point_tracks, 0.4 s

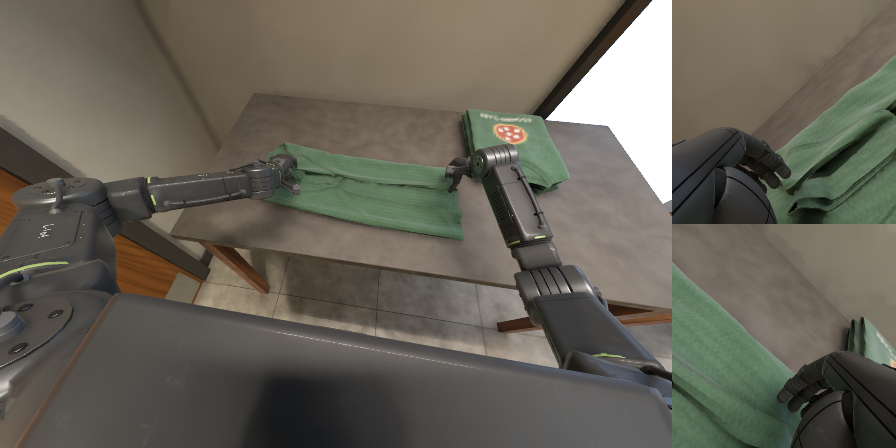R 360 -133 708, 0 52 85, 16 -84 52, 50, tips 12 8 105, 17 70 106, 4 71 105, -10 71 102, -24 73 92. L -137 -152 696, 5 21 98, -16 97 -20, 50, tips 13 -8 105, 18 -71 106, 3 -70 105, -11 -71 102, -23 -73 92. Base. Camera 585, 0 -50 -86
0: (468.2, 150.5, 0.606)
1: (450.0, 189.4, 0.690)
2: (447.7, 172.8, 0.726)
3: (0.012, 0.008, 0.105)
4: (0.017, 0.070, 0.106)
5: (0.004, 0.071, 0.105)
6: (-0.010, 0.071, 0.102)
7: (-0.024, 0.073, 0.092)
10: (279.4, 154.6, 0.579)
11: (288.6, 184.6, 0.690)
12: (292.9, 163.7, 0.703)
13: (0.013, -0.008, 0.105)
14: (0.018, -0.071, 0.106)
15: (0.003, -0.070, 0.105)
16: (-0.011, -0.071, 0.102)
17: (-0.023, -0.073, 0.092)
base: (0.000, 0.000, 0.000)

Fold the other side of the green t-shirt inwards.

0: (464.3, 153.6, 0.616)
1: (448.1, 194.4, 0.685)
2: (444.6, 179.8, 0.730)
3: (0.013, 0.008, 0.105)
4: (0.017, 0.071, 0.105)
10: (273.0, 160.9, 0.552)
11: (284.6, 187.8, 0.667)
12: (288.6, 165.5, 0.675)
13: (0.013, -0.007, 0.104)
15: (0.003, -0.070, 0.106)
